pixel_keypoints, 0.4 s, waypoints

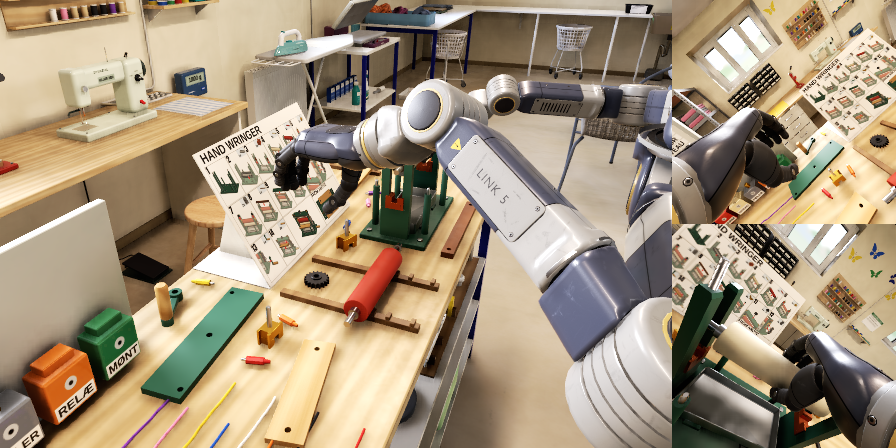R 188 -173 1237, -34 75 56, -87 -49 12, 39, tips 15 19 124, 20 73 125, 4 73 125, -13 73 122, -28 72 109. L -29 -44 704, -33 68 66, 70 64 -31, 42, tips 15 -18 124, 21 -75 125, 4 -75 125, -13 -76 122, -27 -78 109. Base. Camera 600, 0 -88 -47

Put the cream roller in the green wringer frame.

R598354517583423516568411515t501542484i500478493m500489496r500495499l501498500 L508345499495474498462429500t500500500i500500500m500500500r500500500l500500500 B500500500
